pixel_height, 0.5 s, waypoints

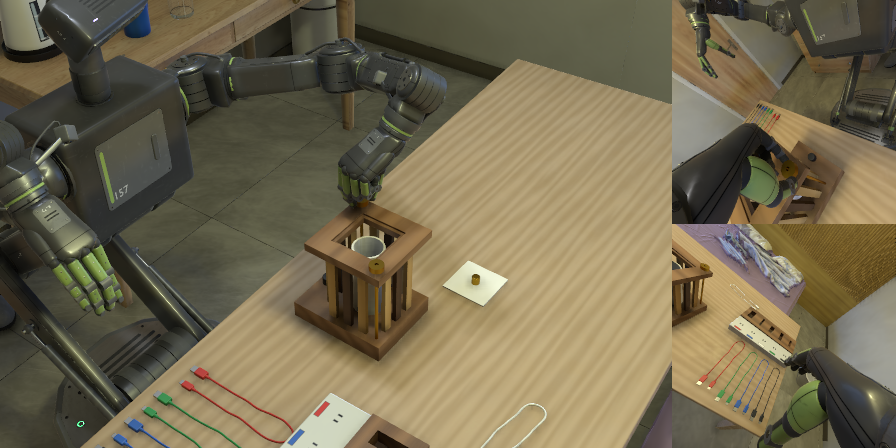R -377 822 879, 0 100 0, 80 0 -60, 96, tips 15 -12 123, 21 106 124, 4 106 125, -13 107 122, -28 104 102. L 18 915 1175, 0 100 0, 89 0 45, 10, tips 15 -29 124, 16 -64 125, 7 -44 72, -10 -40 64, -21 -39 58. Base. Camera 1128, -2 64 77, 100 3 0

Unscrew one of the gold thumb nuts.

R085280306500500500500 L361196213501453500490t501484495i502518494m500500494r500500494l501499496 B500500500
